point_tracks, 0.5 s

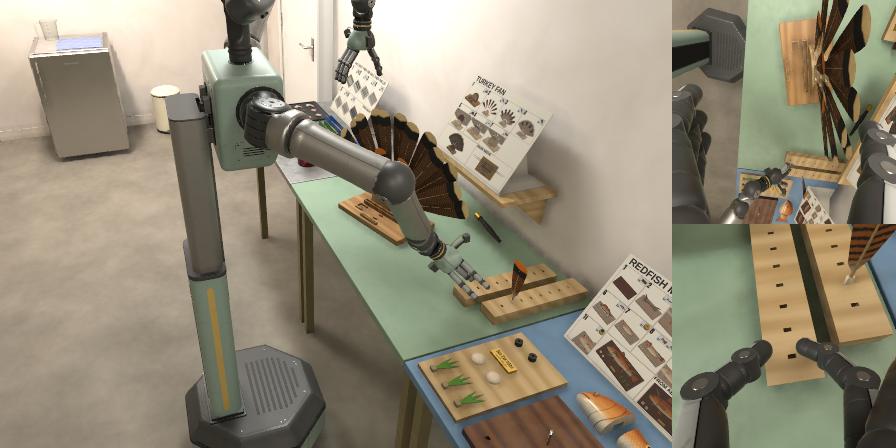R 404 150 1652, 70 47 53, 26 53 -81, 20, tips 0 -19 145, 23 101 131, 0 18 147, -23 102 129. L 81 -501 1797, -2 84 54, 89 -24 40, 126, tips 0 76 145, 23 -74 147, 0 -74 147, -23 -74 147. Base. Camera 1120, 1 -84 -54
0: (443.1, 254.6, 1.588)
1: (463.3, 268.0, 1.668)
2: (469.2, 275.7, 1.636)
3: (0.000, -0.019, 0.145)
4: (0.023, 0.101, 0.131)
5: (0.000, 0.018, 0.147)
6: (-0.023, 0.102, 0.129)
10: (360.7, 36.5, 1.732)
11: (377.9, 70.7, 1.826)
12: (339.9, 76.2, 1.768)
13: (0.000, 0.076, 0.145)
14: (0.023, -0.074, 0.147)
15: (0.000, -0.074, 0.147)
16: (-0.023, -0.074, 0.147)
base: (0.000, 0.000, 0.000)

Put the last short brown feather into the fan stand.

0: (459.5, 266.7, 1.556)
1: (479.7, 280.3, 1.634)
2: (486.0, 288.4, 1.601)
4: (0.023, 0.103, 0.129)
5: (0.000, 0.019, 0.147)
6: (-0.023, 0.103, 0.128)
10: (360.7, 36.5, 1.733)
11: (377.9, 70.7, 1.826)
12: (339.9, 76.2, 1.769)
